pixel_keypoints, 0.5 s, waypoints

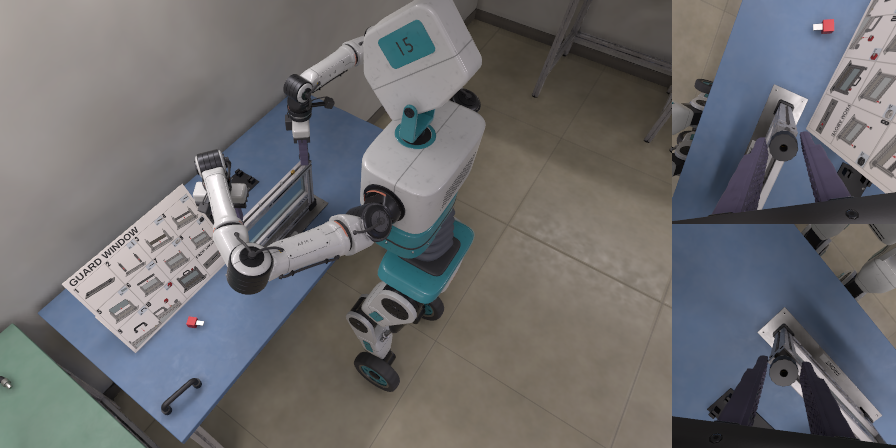R -99 -214 1481, 1 58 82, 6 82 -57, 41. L -292 7 1328, 1 57 82, -100 -4 4, 41. Base. Camera 2116, -1 -57 -82

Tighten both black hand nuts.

R465354500465386500469407501 L387463499385503497406501501 B500500500
